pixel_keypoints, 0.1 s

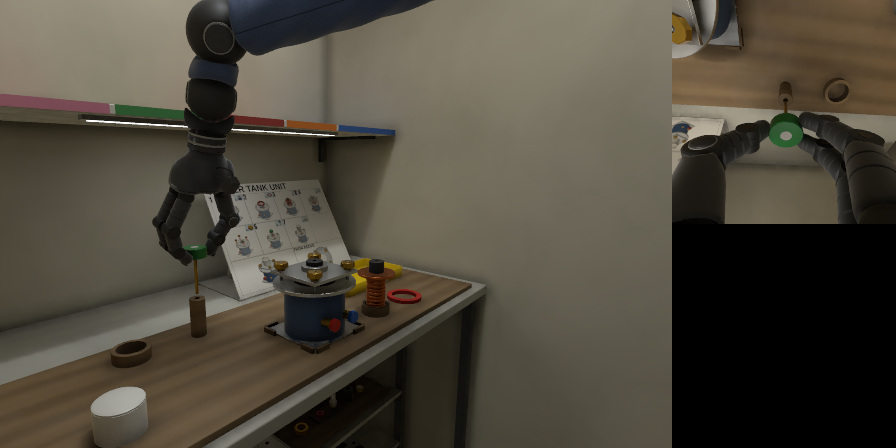R -250 42 711, -20 92 33, -66 12 -74, 32, tips 0 -28 176, 15 27 178, -15 28 178. Base. Camera 344, 1 -99 -17

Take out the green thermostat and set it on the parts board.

R368448504371539496352545511t500514496i500490498m500490498
